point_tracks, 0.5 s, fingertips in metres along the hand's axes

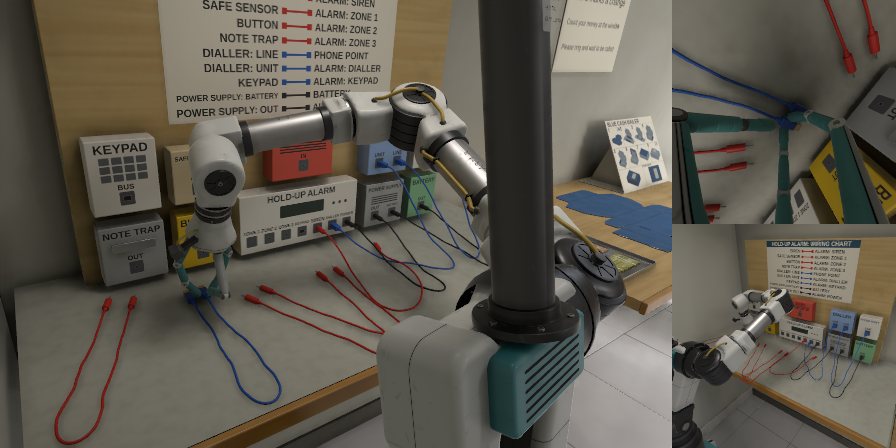R -251 133 886, -23 75 62, -49 -64 59, 17, tips 0 -19 167, 12 6 201, -11 6 201. Base. Camera 495, 5 -92 -39
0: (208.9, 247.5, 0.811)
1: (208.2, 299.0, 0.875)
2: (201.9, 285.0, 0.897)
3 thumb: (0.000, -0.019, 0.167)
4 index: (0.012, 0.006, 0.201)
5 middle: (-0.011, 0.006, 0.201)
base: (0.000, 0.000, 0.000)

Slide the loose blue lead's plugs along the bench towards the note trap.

0: (178.6, 261.6, 0.772)
1: (176.7, 311.9, 0.838)
2: (171.7, 303.6, 0.849)
4 index: (-0.002, 0.004, 0.197)
5 middle: (0.004, 0.005, 0.196)
